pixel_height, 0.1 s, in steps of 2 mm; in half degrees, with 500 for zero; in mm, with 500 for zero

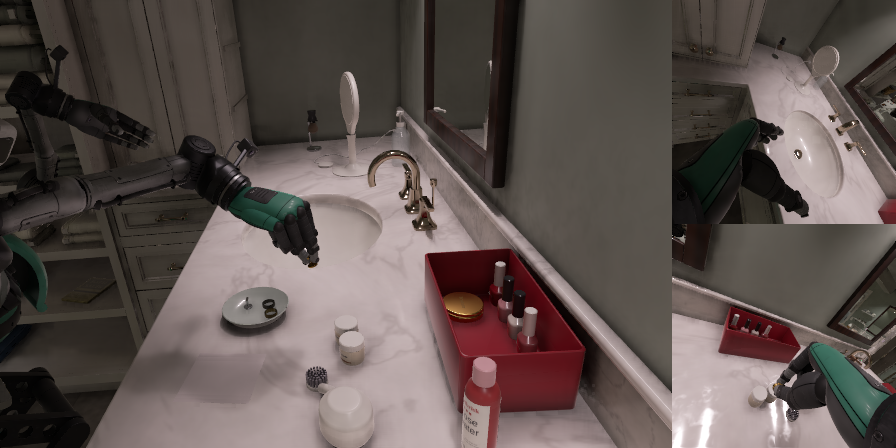R -65 328 631, 35 94 -1, 83 -31 -46, 0, tips 15 40 125, 16 53 126, 6 45 64, -10 42 58, -22 41 52. L -468 202 1037, 83 47 -29, -15 -31 -94, 96, tips 15 12 123, 21 -106 124, 4 -106 125, -13 -107 122, -28 -104 102. Camera 1387, -3 40 91, 100 7 0

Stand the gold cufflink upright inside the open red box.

R341258530500500486500t501509497i501491497m500500500r500500500l500500500 L133132592
